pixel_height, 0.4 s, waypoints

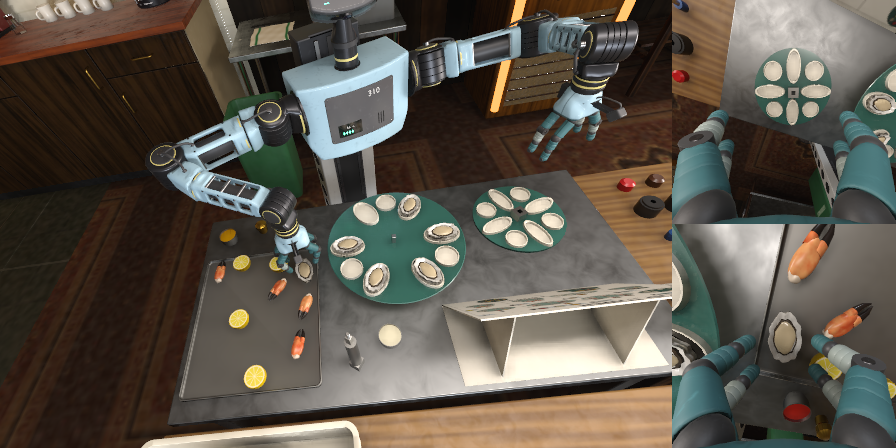R -213 749 505, 0 100 0, -94 0 -34, 57, tips 19 -37 130, 19 36 131, -19 36 131, -19 -36 131. L 450 551 641, 0 100 0, -92 0 -39, 112, tips 19 66 131, 19 -66 131, -19 -66 131, -19 66 131. Base. Camera 824, -12 77 63, 99 15 0

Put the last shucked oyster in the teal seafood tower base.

R303267027500502500499t500500501i500500500m500500500r500500501 L561140272 B500500500
